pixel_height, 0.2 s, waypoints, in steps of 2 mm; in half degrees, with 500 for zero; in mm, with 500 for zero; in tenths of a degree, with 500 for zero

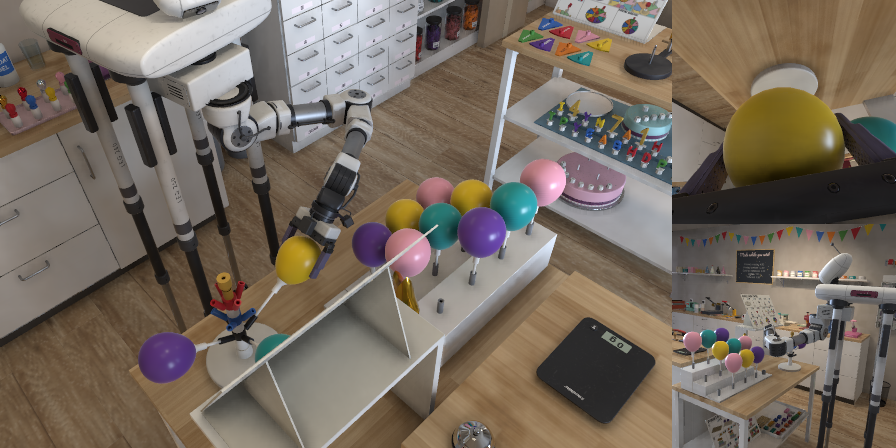R -142 1030 932, -49 74 -46, 68 0 -73, 106. Base. Camera 2004, -3 70 72, 100 5 0

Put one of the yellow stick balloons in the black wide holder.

R294264483499500501494 B500500500
